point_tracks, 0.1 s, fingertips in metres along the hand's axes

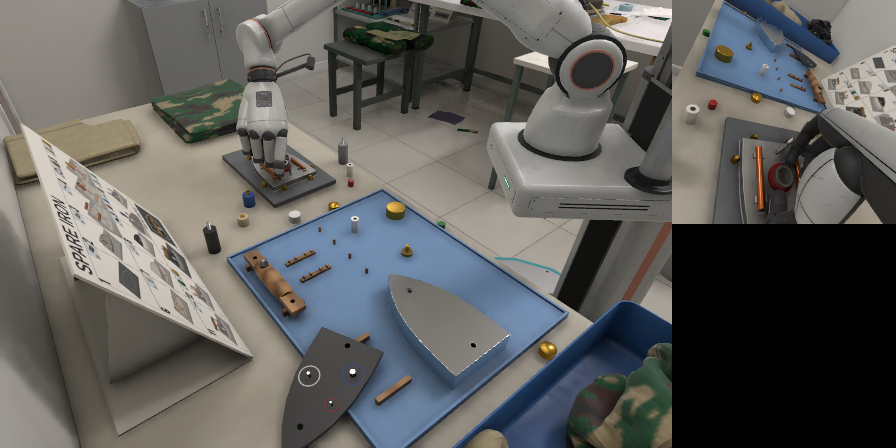R -132 -131 1026, 2 79 61, 10 61 -79, 24, tips 24 34 155, 24 97 155, 9 62 97, -14 59 87, -30 57 79. Base. Camera 551, -2 -79 -61
0: (273.6, 120.0, 0.952)
1: (278.9, 162.8, 1.043)
2: (278.9, 172.4, 1.009)
3 thumb: (0.024, 0.034, 0.155)
4 index: (0.024, 0.097, 0.155)
5 middle: (0.009, 0.062, 0.097)
6 ring: (-0.014, 0.059, 0.087)
7 little: (-0.030, 0.057, 0.079)
base: (0.000, 0.000, 0.000)

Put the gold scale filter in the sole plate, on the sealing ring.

0: (273.3, 117.2, 0.948)
1: (278.7, 160.3, 1.040)
2: (278.6, 170.0, 1.004)
3 thumb: (0.024, 0.035, 0.155)
4 index: (0.024, 0.099, 0.156)
5 middle: (0.009, 0.062, 0.096)
